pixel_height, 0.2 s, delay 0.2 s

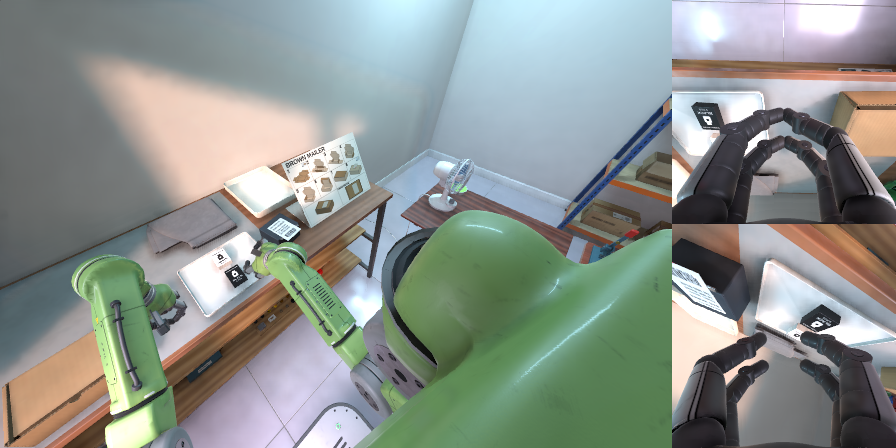R -257 613 458, -57 63 52, -37 37 -85, 37, tips 18 -26 147, 18 26 147, -18 27 146, -18 -27 147. L -435 597 261, -17 97 18, -71 0 -70, 0, tips 18 4 146, 18 -6 146, -18 -4 146, -18 6 146. Base. Head -45 45. Camera 747, 0 71 71, 100 0 0

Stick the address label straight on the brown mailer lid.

R260253133491510514478t500508498i500490497m500491497r500510497 L169313151t500479487i500531480m500530480r500470481
